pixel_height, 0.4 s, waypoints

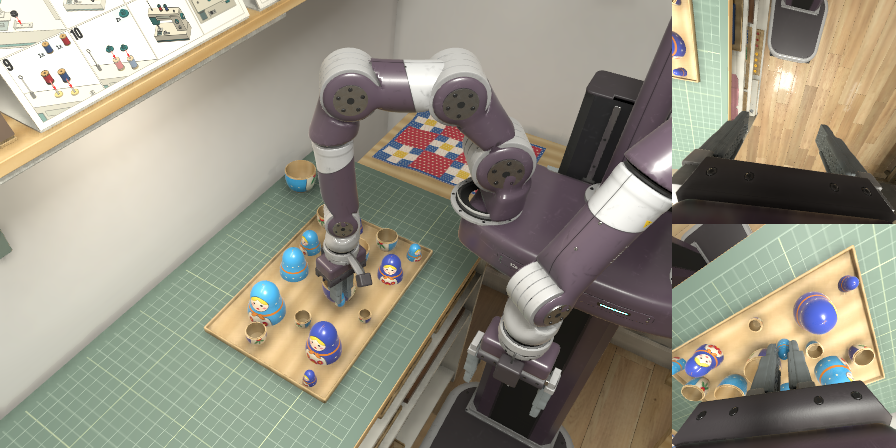R 13 943 766, 0 100 0, -77 0 -64, 16. L 255 771 445, 0 100 0, 84 0 -55, 94. Base. Camera 1071, 0 69 72, 100 0 0

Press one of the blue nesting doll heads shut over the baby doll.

R361290117500449500494 L503387299500500500500 B500500500
